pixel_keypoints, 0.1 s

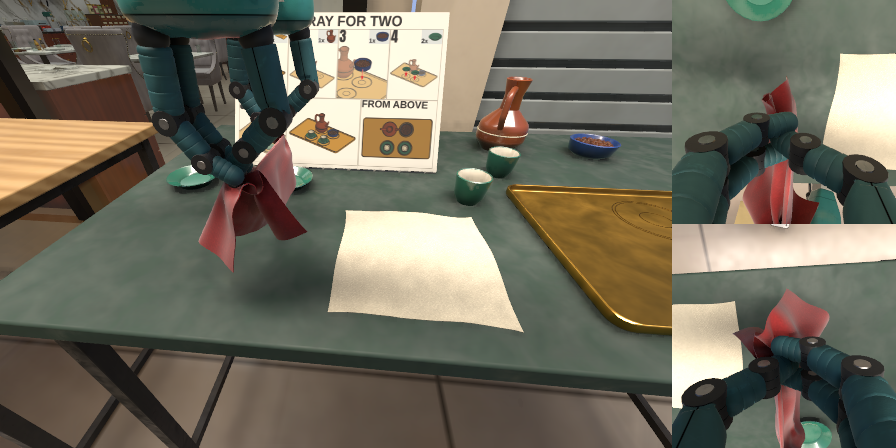R -79 -47 224, 0 81 59, -100 -6 8, 0, tips 0 2 141, 12 -1 143, -12 1 143. L -66 -120 327, 0 81 59, 100 6 -8, 0, tips 0 -1 141, 12 1 142, -12 -1 143. Base. Head 22 36. Camera 251, 0 -81 -59

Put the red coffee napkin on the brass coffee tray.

R358123494414413496390411496t500519487i500485491m500483490 L429150497453347498436346498t500481487i500514491m500517490 B517469499
